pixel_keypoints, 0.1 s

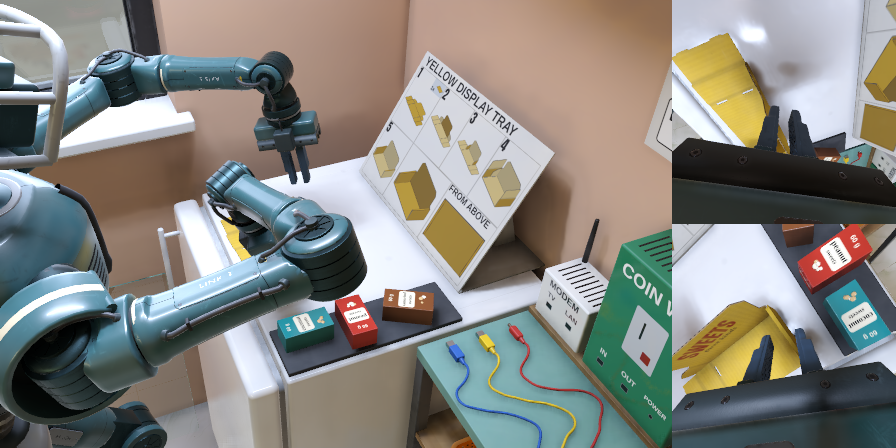R -70 72 1202, 43 63 65, 5 70 -71, 30. L -69 -91 1323, 20 82 54, 97 -10 -21, 14. Base. Camera 893, 1 -78 -63

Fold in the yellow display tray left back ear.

R431469494464525491461557492 L444344508470428504453430508
